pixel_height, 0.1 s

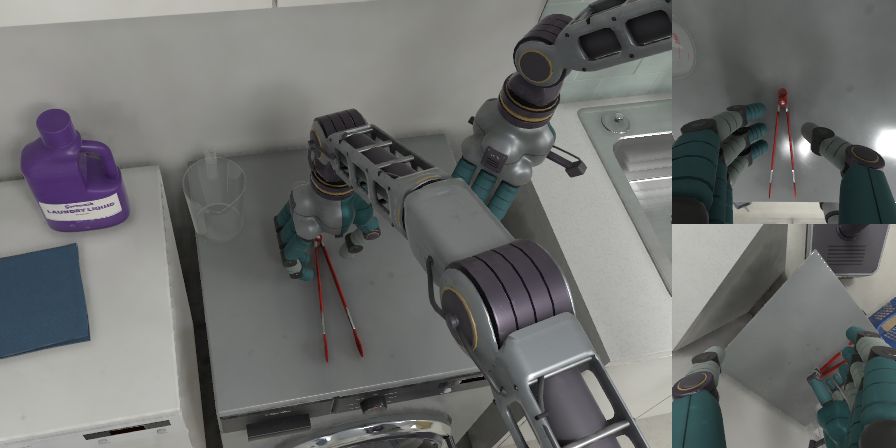R 344 972 697, 0 100 0, -55 0 -84, 202, tips 0 -119 232, 37 116 235, 0 116 235, -37 116 235. L 78 1162 685, 0 100 0, 98 0 21, 58, tips 0 44 232, 37 -42 234, 0 -42 234, -37 -42 234. Camera 1212, 7 84 54, 100 -9 0

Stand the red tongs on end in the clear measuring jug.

R482197240500500500500 L324254037500500500501t500501500i500500500m500500500r500500500
